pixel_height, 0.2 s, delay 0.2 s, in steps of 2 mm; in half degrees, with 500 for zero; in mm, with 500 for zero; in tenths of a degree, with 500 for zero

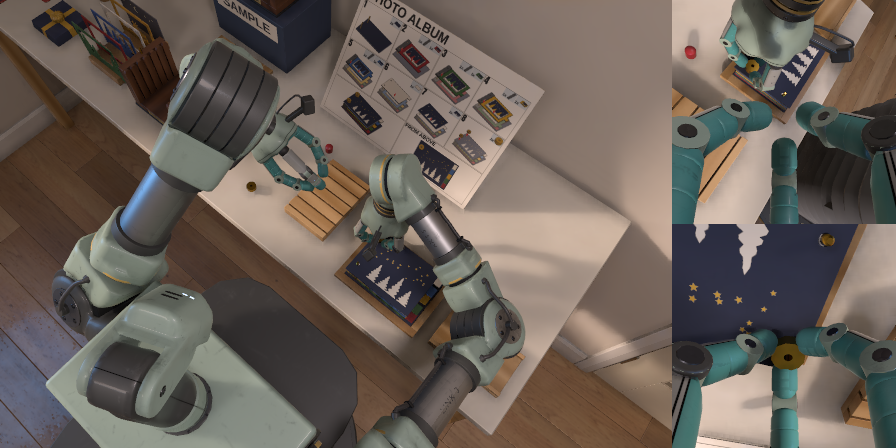R 113 945 411, 0 100 0, -59 0 81, 15, tips 0 -13 146, 15 9 146, -14 8 146. L -18 767 442, 66 67 -34, 26 -63 -73, 19, tips 0 18 147, 15 -9 147, -15 -9 147. Base. Camera 1802, 2 91 42, 100 -2 0

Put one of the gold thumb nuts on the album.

R380236430500499500502t500498500i502501500m498501500 L315178518500500500501t500500500i500500500m500500500 B500500500
